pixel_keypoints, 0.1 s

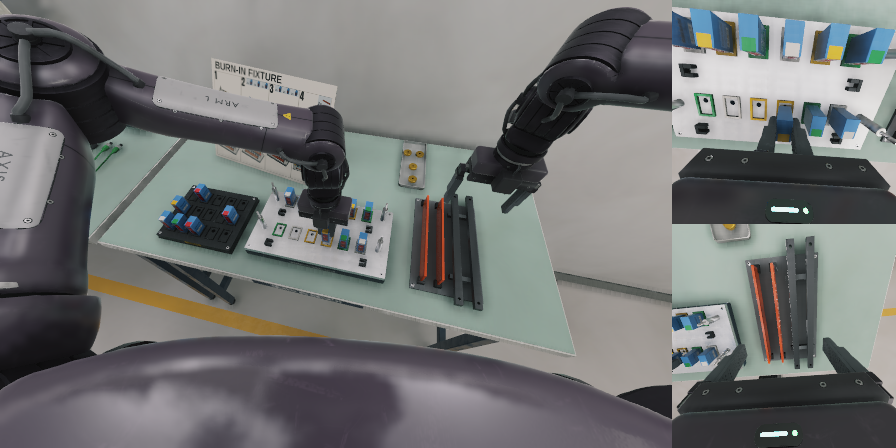R 302 -48 510, 0 54 84, 97 20 -12, 110. L -24 16 603, 0 55 84, 97 20 -12, 19. Base. Camera 603, 0 -54 -84

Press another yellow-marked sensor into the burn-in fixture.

R674400500 L488464503494509504486508500
